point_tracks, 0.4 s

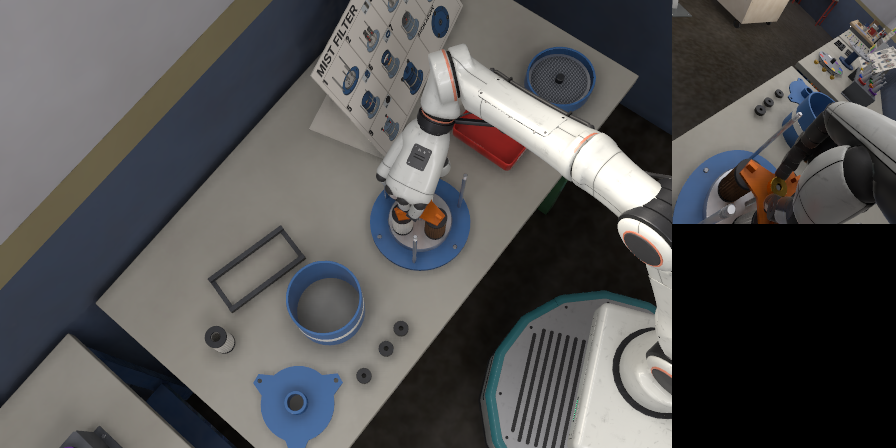R 163 -43 1389, 7 31 95, -49 84 -24, 9, tips 22 45 176, 23 86 178, 10 64 89, -14 61 79, -31 59 72. Camera 2308, -9 -31 -95
0: (422.5, 177.3, 1.276)
1: (423.1, 194.1, 1.393)
2: (416.1, 206.8, 1.386)
3: (0.022, 0.045, 0.176)
4: (0.023, 0.086, 0.178)
5: (0.010, 0.064, 0.089)
6: (-0.014, 0.061, 0.079)
7: (-0.031, 0.059, 0.072)

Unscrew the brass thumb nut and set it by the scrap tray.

0: (422.5, 177.3, 1.275)
1: (423.7, 193.0, 1.393)
2: (415.6, 207.6, 1.385)
3: (0.022, 0.041, 0.176)
4: (0.023, 0.090, 0.178)
